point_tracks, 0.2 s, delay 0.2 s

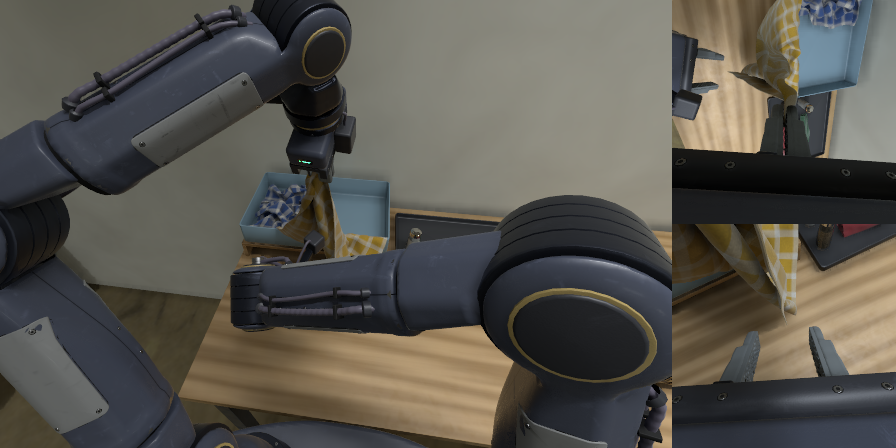R -25 124 586, 32 15 93, 87 35 -35, 50. L -15 -80 466, 7 40 92, 24 -90 37, 2. Base. Head 8 45. Camera 725, 0 -71 -71
0: (294.7, 290.2, 0.474)
1: (307.3, 278.9, 0.598)
2: (337.6, 294.1, 0.574)
10: (315.7, 115.5, 0.356)
11: (327.1, 165.6, 0.470)
12: (323.5, 177.3, 0.462)
base: (0.000, 0.000, 0.000)
head: (0.141, 0.786)

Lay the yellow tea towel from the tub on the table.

0: (300.6, 289.4, 0.494)
1: (312.9, 279.2, 0.617)
2: (339.8, 292.6, 0.595)
10: (315.7, 115.4, 0.356)
11: (327.0, 166.0, 0.470)
12: (323.6, 176.9, 0.462)
